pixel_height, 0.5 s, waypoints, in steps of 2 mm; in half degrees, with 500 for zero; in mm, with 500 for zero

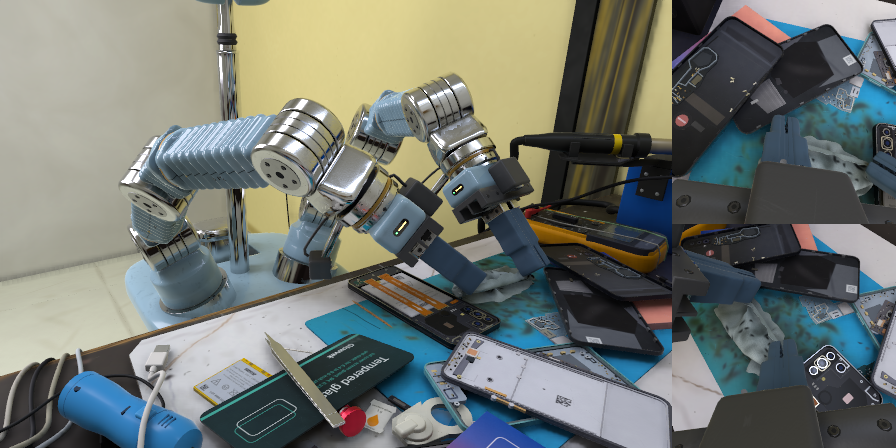R 144 230 463, 80 60 -1, 10 -15 -98, 1. L 229 231 506, 44 70 -56, -79 0 -62, 1. Camera 1031, 1 35 94, 100 -2 0

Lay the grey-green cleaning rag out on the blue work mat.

R468276400500500500499 L537262400499500499499
